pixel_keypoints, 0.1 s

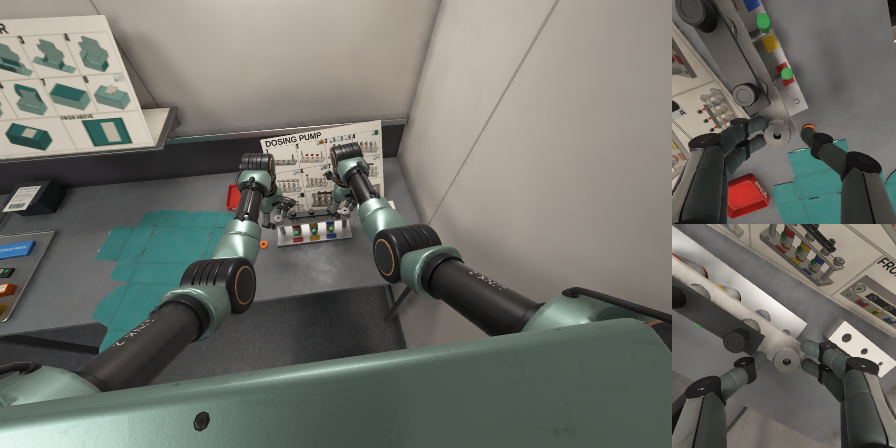R 27 -44 849, 0 54 84, 69 -60 39, 37, tips 0 -28 145, 12 26 147, -12 27 147. L -194 -15 827, 0 54 84, -37 78 -50, 37, tips 0 27 146, 12 -27 147, -12 -27 147. Base. Head -7 57. Camera 806, 0 -54 -84

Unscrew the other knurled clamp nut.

R508444499502485502512473497t500502500i500498500m500498500 L433457500438500503444484497t500498500i500503500m500503500 B500500500
